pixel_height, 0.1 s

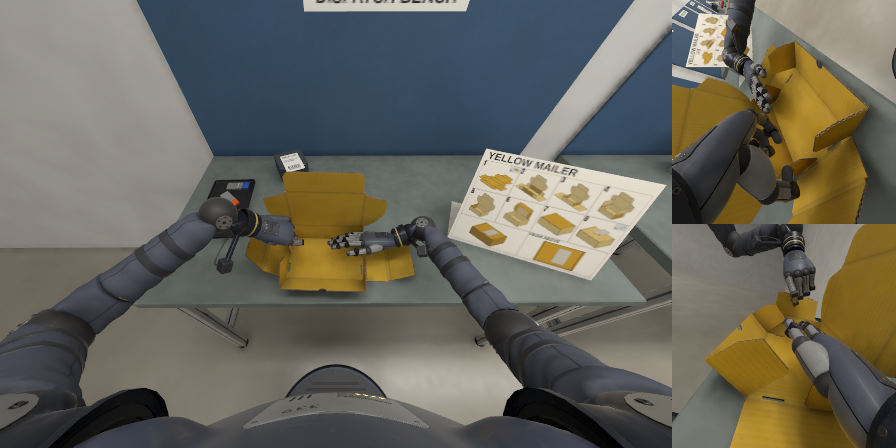R 65 620 336, -49 80 -36, -87 -43 24, 29, tips 55 104 74, 26 143 97, 4 153 102, -18 145 97, -40 122 86. L -149 543 359, -6 93 37, -100 -6 1, 21, tips 16 -22 106, 17 -71 108, 6 -44 75, -10 -40 66, -21 -40 59. Base. Head 0 52. Camera 646, 0 78 62, 100 0 0

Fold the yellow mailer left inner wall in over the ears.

R356265018494500500501t500500500i500500500m500500500r500500500l500500500 L281255101493500500499t500500500i500501500m500500499r500499499l500501501 B500500500
